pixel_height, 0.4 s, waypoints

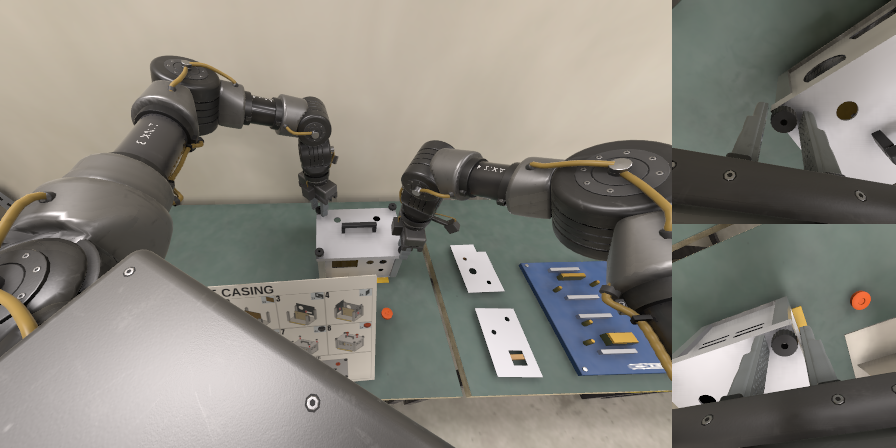R 182 577 376, 0 100 0, -8 0 -100, 32. L -51 577 522, 1 100 0, 71 0 -70, 32. Base. Camera 733, 0 78 63, 100 0 0

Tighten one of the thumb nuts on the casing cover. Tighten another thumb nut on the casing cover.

R402248156500385500500 L319208155499384500500 B500500500
